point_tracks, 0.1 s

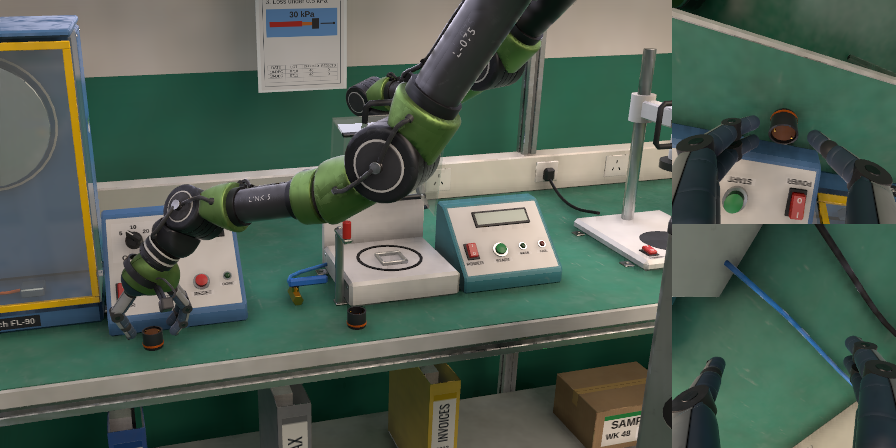R 132 -60 1745, 0 94 34, -87 -17 47, 126, tips 0 -75 146, 12 74 147, -12 74 147. L -306 171 1275, -13 80 59, -91 15 -39, 52, tips 0 35 145, 12 -34 147, -12 -34 147. Camera 636, 0 -94 -34
0: (394.4, 145.1, 1.704)
1: (422.8, 201.5, 1.711)
2: (364.8, 191.7, 1.780)
3: (0.000, -0.075, 0.146)
4: (0.012, 0.074, 0.147)
5: (-0.012, 0.074, 0.147)
10: (149.8, 271.1, 1.204)
11: (129.1, 330.3, 1.261)
12: (172.5, 321.6, 1.289)
13: (0.000, 0.035, 0.145)
14: (0.012, -0.034, 0.147)
15: (-0.012, -0.034, 0.147)

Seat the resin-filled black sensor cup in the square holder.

0: (394.6, 145.1, 1.704)
1: (422.9, 201.5, 1.710)
2: (364.9, 191.7, 1.779)
10: (149.6, 273.9, 1.207)
11: (131.7, 332.2, 1.266)
12: (169.6, 324.6, 1.290)
13: (0.000, 0.030, 0.145)
14: (0.012, -0.029, 0.147)
15: (-0.012, -0.029, 0.147)
